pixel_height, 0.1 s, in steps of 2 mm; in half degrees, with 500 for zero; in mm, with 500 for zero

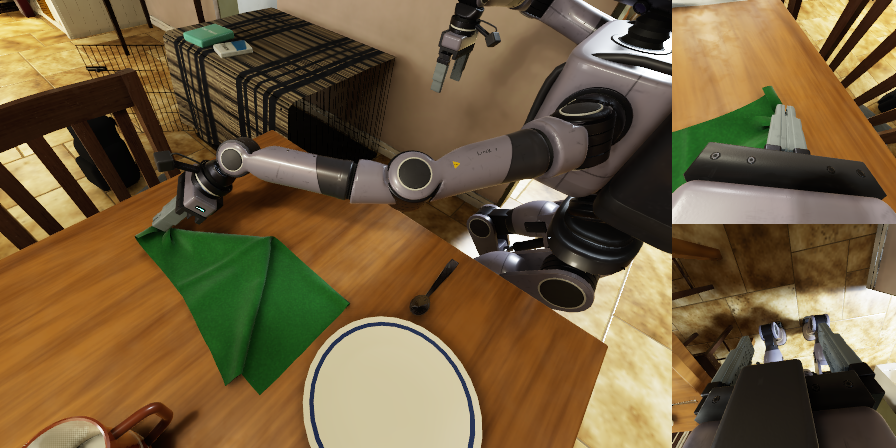R 327 389 885, 0 100 0, 68 0 73, 94. L -301 476 410, -76 62 -19, -25 0 97, 2. Camera 1278, 4 75 66, 100 -6 0

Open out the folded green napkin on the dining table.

R446080444 L162222397500501500498
